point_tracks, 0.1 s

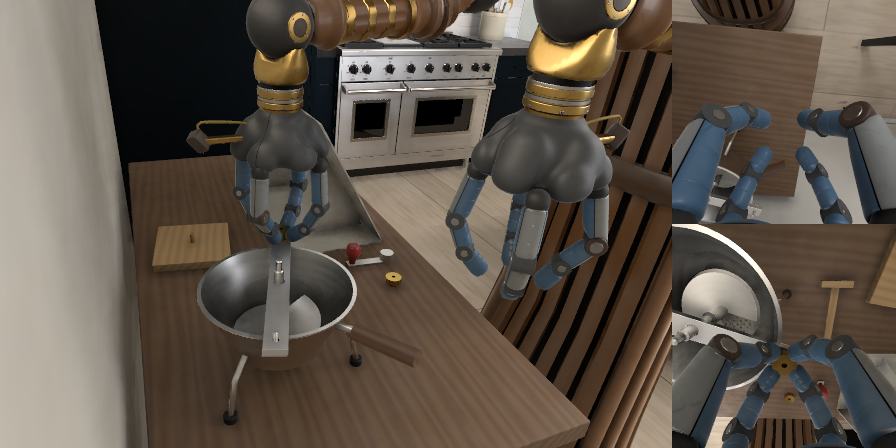R -82 6 724, -5 88 46, 36 -42 83, 21, tips 0 -20 177, 20 0 176, 1 21 177, -20 0 177. L 200 50 553, -5 88 47, 95 19 -25, 49, tips 0 35 179, 34 0 179, 0 -34 179, -34 0 179. Camera 508, 6 -88 -47
0: (279.5, 150.1, 0.668)
1: (273.2, 233.2, 0.707)
2: (285.8, 221.4, 0.741)
3: (0.000, -0.020, 0.177)
4: (0.020, 0.000, 0.176)
5: (0.001, 0.021, 0.177)
6: (-0.020, 0.000, 0.177)
10: (536.9, 168.1, 0.497)
11: (543.1, 273.4, 0.545)
12: (479.5, 260.4, 0.562)
13: (0.000, 0.035, 0.179)
14: (0.034, 0.000, 0.179)
15: (0.000, -0.034, 0.179)
16: (-0.034, 0.000, 0.179)

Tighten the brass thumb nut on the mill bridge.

0: (279.3, 150.0, 0.668)
1: (275.4, 230.8, 0.713)
2: (283.5, 223.3, 0.735)
3: (0.000, -0.015, 0.174)
4: (0.013, 0.000, 0.173)
5: (0.000, 0.013, 0.173)
6: (-0.013, 0.000, 0.173)
10: (537.0, 167.9, 0.497)
11: (543.2, 273.3, 0.545)
12: (479.6, 260.3, 0.562)
16: (-0.035, 0.000, 0.179)
